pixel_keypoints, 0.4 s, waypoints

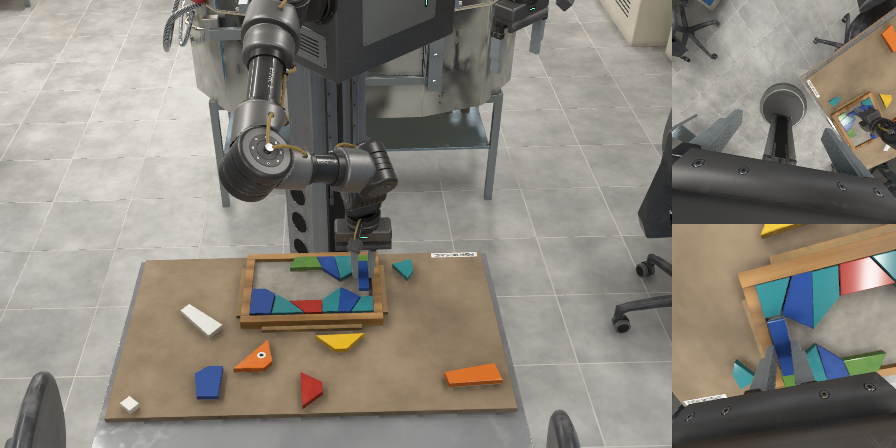R 56 96 1683, 2 79 61, -100 3 0, 20. L 356 -331 1621, 2 79 61, -75 42 -51, 110. Base. Camera 1172, -2 -79 -61

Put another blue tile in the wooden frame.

R529499500534568500524568501 L683163500 B500500500
